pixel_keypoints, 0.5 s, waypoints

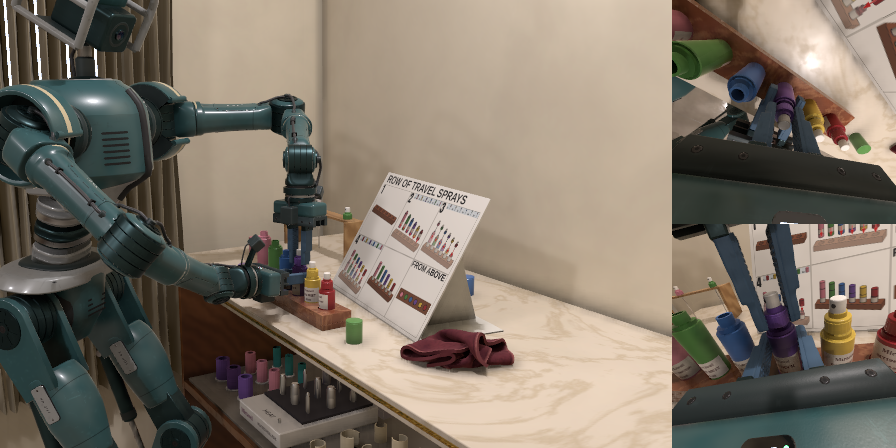R -74 109 1613, 77 -5 64, 64 14 -76, 32. L -77 72 1603, -1 99 15, 79 10 -60, 22. Base. Camera 497, 0 -98 -20

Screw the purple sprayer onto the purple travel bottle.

R418583499461573492467576507 L465466499463551502466548498 B500500500
